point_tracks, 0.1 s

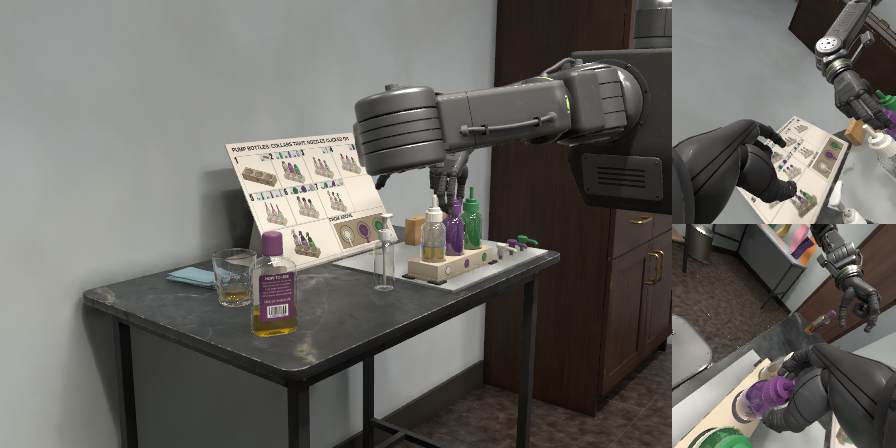R 240 -40 1429, 2 98 22, -55 19 -81, 43, tips 13 11 104, 20 67 106, 5 67 105, -8 34 56, -18 33 50. L 83 -88 1288, -7 62 78, 9 78 -62, 25, tips 6 -21 104, 17 -79 105, 5 -37 53, -9 -36 47, -18 -35 42. Base. Camera 397, -1 -98 -20
0: (453.6, 144.8, 1.402)
1: (458.5, 200.8, 1.455)
2: (445.8, 206.0, 1.403)
3: (0.013, 0.011, 0.104)
4: (0.020, 0.067, 0.106)
5: (0.005, 0.067, 0.105)
6: (-0.008, 0.034, 0.056)
7: (-0.018, 0.033, 0.050)
10: (388.5, 128.3, 1.195)
11: (381.6, 184.6, 1.274)
12: (378.5, 166.8, 1.302)
13: (0.006, -0.021, 0.104)
14: (0.017, -0.079, 0.105)
15: (0.005, -0.037, 0.053)
16: (-0.009, -0.036, 0.047)
17: (-0.018, -0.035, 0.042)
base: (0.000, 0.000, 0.000)

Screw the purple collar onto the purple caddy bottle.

0: (453.9, 144.6, 1.402)
1: (451.7, 200.6, 1.458)
2: (453.3, 206.1, 1.396)
3: (0.013, 0.012, 0.104)
10: (388.3, 128.4, 1.194)
11: (381.5, 184.8, 1.274)
12: (378.4, 166.9, 1.302)
14: (0.017, -0.078, 0.105)
16: (-0.009, -0.035, 0.047)
